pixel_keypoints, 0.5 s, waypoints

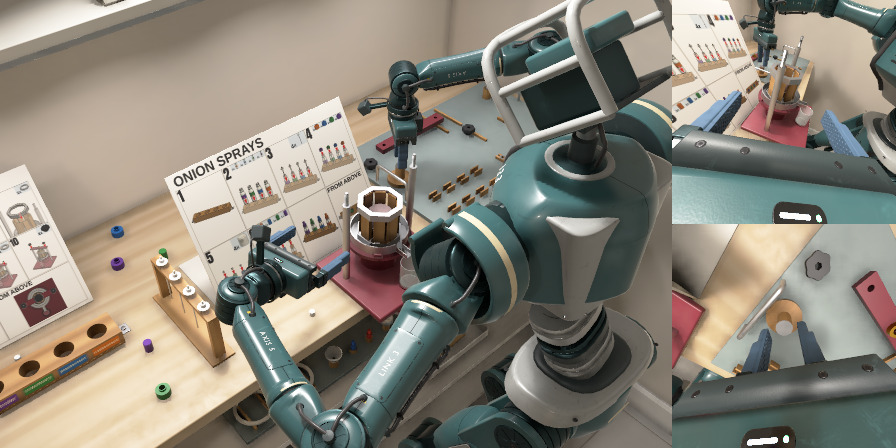R 150 -154 1625, 3 74 67, -10 -66 74, 36. L -35 39 1236, 58 -39 72, 81 37 -45, 109. Base. Camera 1057, -3 -74 -67

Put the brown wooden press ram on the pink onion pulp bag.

R564352514564425515560407511 L436576500 B500500500
